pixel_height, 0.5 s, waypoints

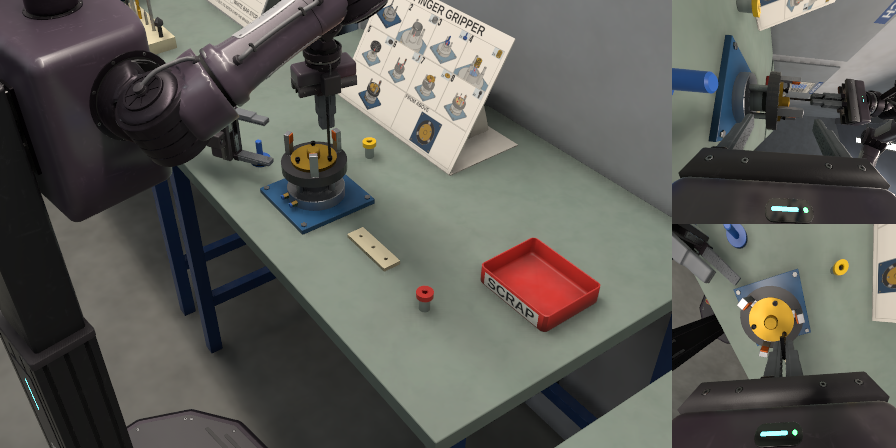R -52 776 1271, 0 100 0, 93 0 38, 4. L -182 857 1335, 89 0 -46, 0 -100 0, 85. Base. Camera 963, -3 63 78, 100 4 0

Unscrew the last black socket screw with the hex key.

R323122186501376500496 L263140106 B500500500
